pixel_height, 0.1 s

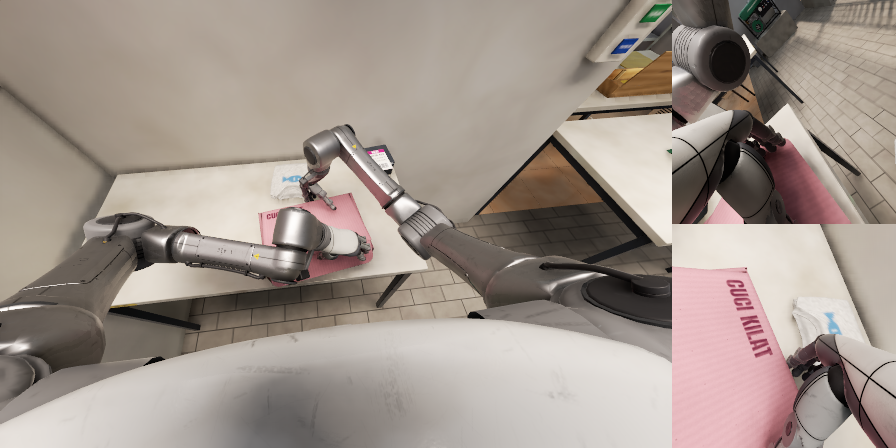R -56 631 457, 33 90 -28, -68 44 59, 104, tips 9 -10 133, 25 114 134, 6 112 135, -11 113 132. L 18 594 246, -5 99 14, -99 -4 -13, 104, tips 9 10 133, 25 -111 135, 7 -112 136, -11 -113 131. Base. Camera 723, 0 86 51, 100 0 0

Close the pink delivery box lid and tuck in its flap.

R319203092500500500500t500500500i500499501m500500500r500500500 L341255125503500500499t500500500i500498500m500500500r500500500 B500500500
